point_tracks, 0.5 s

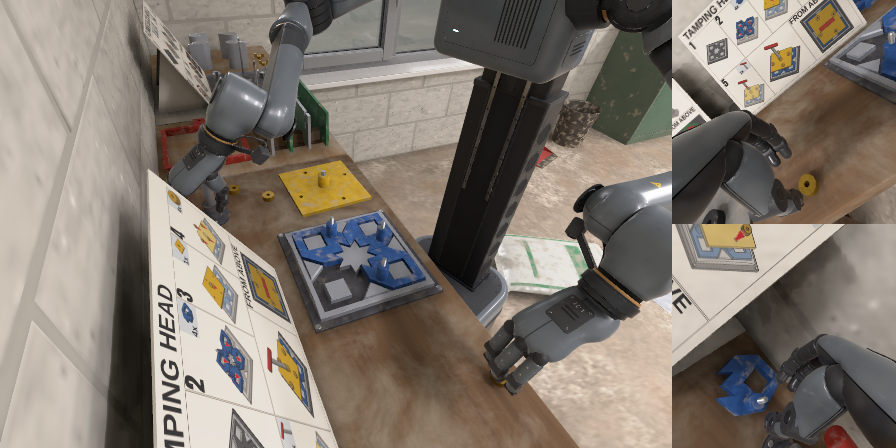R -244 -23 692, -4 61 79, -85 39 -34, 36, tips 17 21 124, 26 73 124, 6 74 124, -15 74 121. L 249 186 514, -2 75 66, 93 -23 29, 39, tips 16 -19 124, 26 -74 124, 6 -74 125, -15 -74 121. Camera 1324, 2 -75 -66
0: (186.4, 163.7, 0.596)
1: (219.0, 205.1, 0.701)
2: (189.6, 216.6, 0.682)
3: (0.017, 0.021, 0.124)
4: (0.026, 0.073, 0.124)
5: (0.006, 0.074, 0.124)
6: (-0.015, 0.074, 0.121)
10: (550.0, 305.2, 0.434)
11: (530.8, 350.1, 0.522)
12: (497.6, 364.2, 0.505)
13: (0.016, -0.019, 0.124)
14: (0.026, -0.074, 0.124)
15: (0.006, -0.074, 0.125)
16: (-0.015, -0.074, 0.121)

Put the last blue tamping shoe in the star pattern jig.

0: (188.8, 171.6, 0.607)
1: (220.6, 211.2, 0.712)
2: (191.5, 222.8, 0.693)
3: (0.017, 0.020, 0.123)
6: (-0.015, 0.073, 0.121)
10: (549.7, 304.6, 0.434)
11: (530.6, 349.7, 0.522)
12: (497.4, 363.7, 0.505)
13: (0.017, -0.019, 0.124)
15: (0.006, -0.075, 0.124)
16: (-0.015, -0.075, 0.121)
